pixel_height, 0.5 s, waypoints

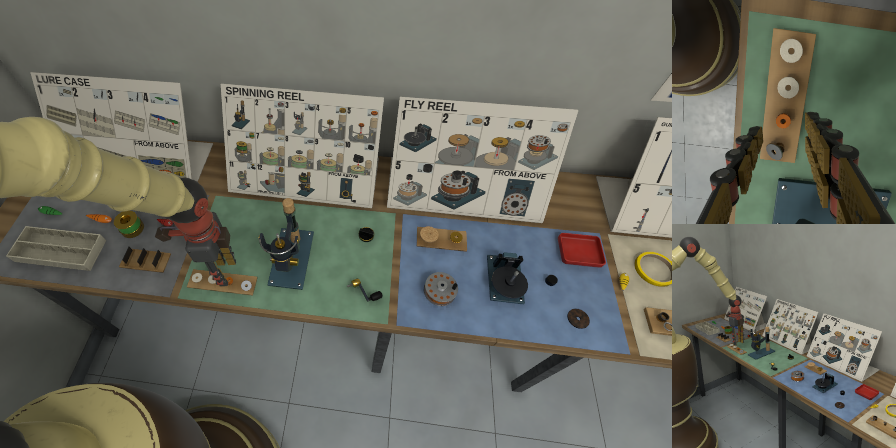R -287 857 433, 0 100 0, -4 0 100, 44. Base. Camera 932, -2 84 55, 100 2 0

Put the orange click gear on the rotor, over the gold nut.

R226277033500500499488 B500500500
